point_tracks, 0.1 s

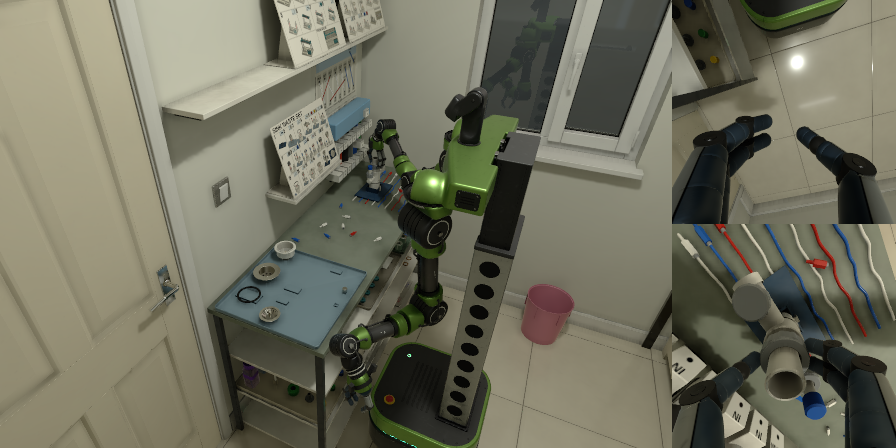R 206 -315 2318, 1 84 55, 57 44 -69, 45, tips 0 -32 145, 12 30 146, -12 31 146. L 73 592 1458, 0 83 55, 68 40 -61, 26, tips 0 22 146, 12 -21 146, -12 -21 146. Base. Camera 1980, 0 -83 -56
0: (375.3, 141.1, 2.253)
1: (370.6, 160.5, 2.341)
2: (378.5, 164.9, 2.296)
3: (0.000, -0.032, 0.145)
4: (0.012, 0.030, 0.146)
5: (-0.012, 0.031, 0.146)
10: (358.4, 379.8, 1.392)
11: (362.4, 407.7, 1.444)
12: (352.4, 398.5, 1.472)
13: (0.000, 0.022, 0.146)
14: (0.012, -0.021, 0.146)
15: (-0.012, -0.021, 0.146)
base: (0.000, 0.000, 0.000)

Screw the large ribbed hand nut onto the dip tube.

0: (375.4, 141.3, 2.252)
1: (369.2, 160.9, 2.338)
2: (379.8, 164.7, 2.298)
3: (0.000, -0.035, 0.145)
4: (0.012, 0.033, 0.146)
5: (-0.012, 0.034, 0.146)
10: (358.4, 379.7, 1.392)
11: (362.4, 407.6, 1.444)
12: (352.4, 398.5, 1.472)
